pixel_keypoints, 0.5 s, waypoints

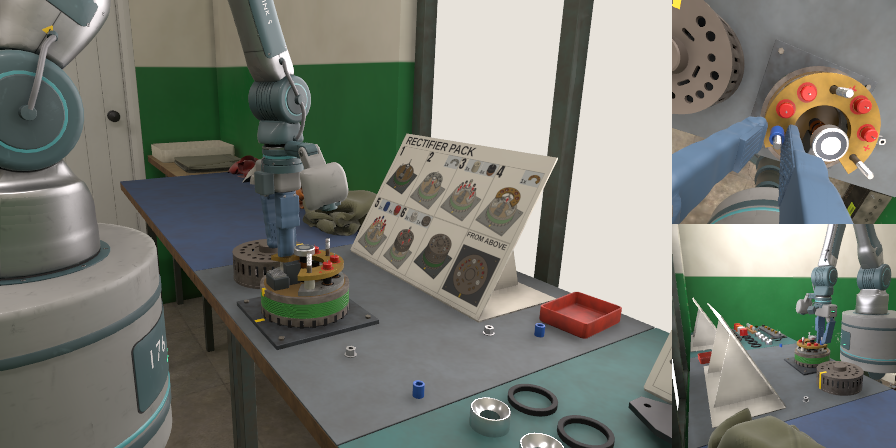R -87 41 913, 1 97 25, 54 20 -81, 20. Camera 399, 0 -96 -27

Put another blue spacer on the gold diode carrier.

R445402491
